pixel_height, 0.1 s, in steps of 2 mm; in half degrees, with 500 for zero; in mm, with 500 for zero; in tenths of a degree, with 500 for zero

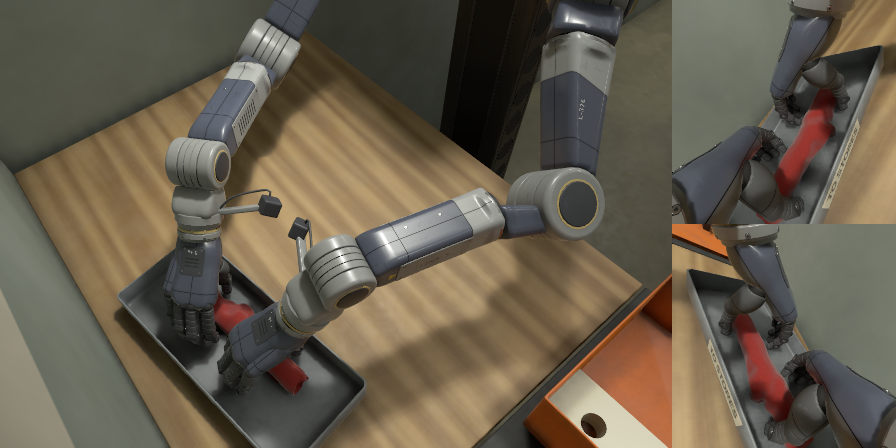R -214 732 367, 0 100 0, -18 0 -98, 66, tips 14 7 124, 21 87 125, 4 87 125, -13 88 121, -27 89 109. L -133 732 292, 0 100 0, 96 0 27, 66, tips 15 -6 124, 21 -87 125, 4 -87 125, -12 -88 122, -27 -89 109. Base. Camera 1574, -4 81 58, 100 5 0

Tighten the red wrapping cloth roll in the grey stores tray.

R218310421500500500499t500500501i500499501m500500500r500500500l500500500 L267356421500500500501t500500500i500500500m500500500r500500500l500500500 B500500500
